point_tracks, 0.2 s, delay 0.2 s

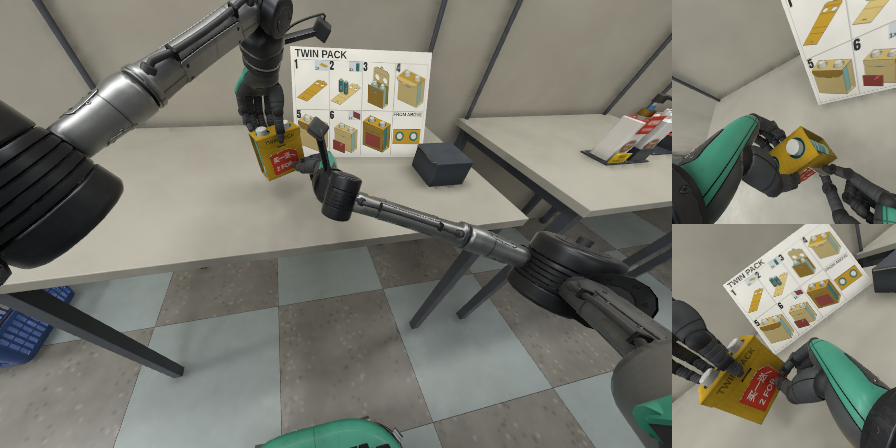R -91 -138 529, -79 -13 60, 56 -54 62, 0, tips 18 45 122, 19 55 125, 7 45 62, -10 43 56, -22 42 51. L -136 -202 496, 2 77 63, 53 53 -66, 44, tips 16 -15 124, 21 -75 125, 4 -74 125, -12 -74 122, -28 -70 109. Base. Head -12 32. Camera 375, 5 -70 -72
0: (336.9, 162.9, 0.456)
1: (293.6, 166.3, 0.522)
2: (299.3, 163.1, 0.535)
3: (0.018, 0.045, 0.122)
4: (0.019, 0.055, 0.125)
5: (0.007, 0.045, 0.062)
6: (-0.010, 0.043, 0.056)
7: (-0.022, 0.042, 0.051)
10: (260.6, 65.4, 0.420)
11: (278.6, 135.4, 0.474)
12: (268.4, 128.0, 0.517)
13: (0.016, -0.015, 0.124)
14: (0.021, -0.075, 0.125)
15: (0.004, -0.074, 0.125)
16: (-0.012, -0.074, 0.122)
17: (-0.028, -0.070, 0.109)
base: (0.000, 0.000, 0.000)
head: (-0.201, 0.559)

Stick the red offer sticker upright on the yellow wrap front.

0: (330.6, 165.9, 0.446)
1: (291.0, 166.0, 0.519)
2: (297.5, 162.9, 0.531)
3: (0.018, 0.044, 0.122)
4: (0.018, 0.056, 0.125)
5: (0.007, 0.044, 0.063)
7: (-0.021, 0.041, 0.051)
10: (260.4, 64.6, 0.419)
11: (277.3, 134.0, 0.478)
12: (269.4, 128.3, 0.511)
13: (0.016, -0.036, 0.120)
14: (0.022, -0.065, 0.123)
15: (0.005, -0.066, 0.122)
16: (-0.012, -0.072, 0.121)
